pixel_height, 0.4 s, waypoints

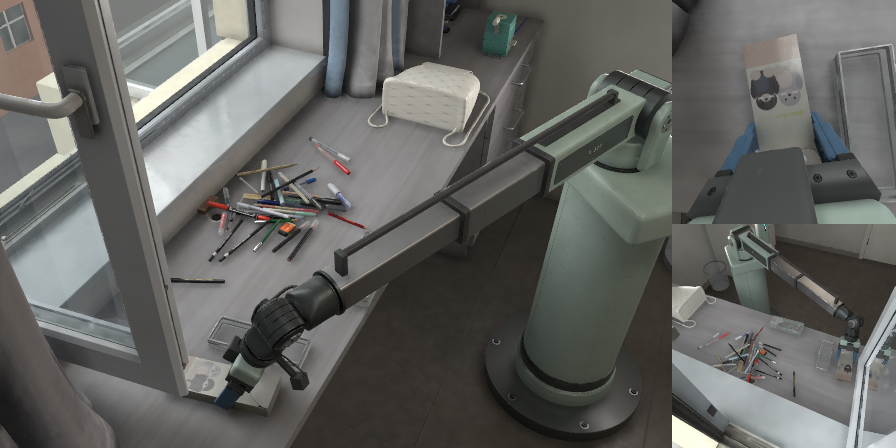R -191 1038 768, -45 89 12, 27 0 96, 72. Camera 1059, 0 65 76, 100 0 0

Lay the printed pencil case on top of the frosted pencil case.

R233364063500498500490
